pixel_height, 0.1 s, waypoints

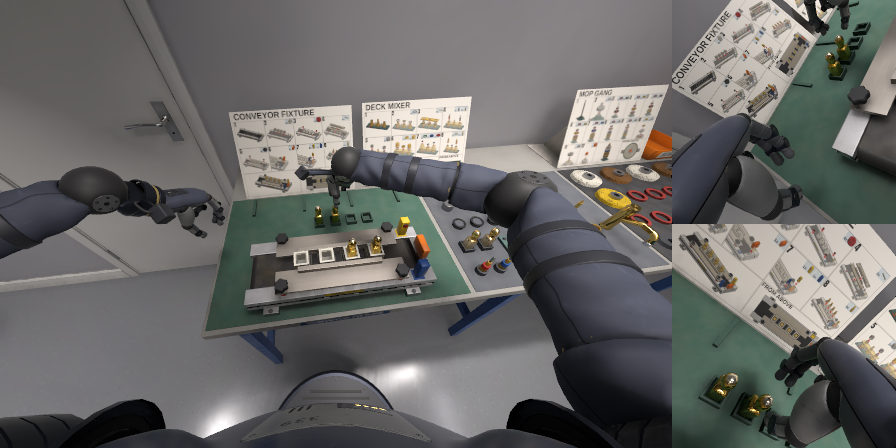R -3 484 510, 1 100 -1, -14 1 99, 37, tips 15 21 124, 23 73 125, 7 73 126, -10 41 66, -21 39 59. L -310 426 349, 1 100 0, -42 0 -91, 30, tips 15 -24 124, 24 -69 126, 6 -69 126, -10 -40 66, -21 -39 59. Base. Head 0 50. Camera 600, 0 77 64, 100 0 0

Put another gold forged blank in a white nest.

R334198111501499500499t500500500i500500500m500500500r500500500l499500500 L209225174500501500501t500500500i500500500m500500500r500500500l499500500 B500500500 E498499
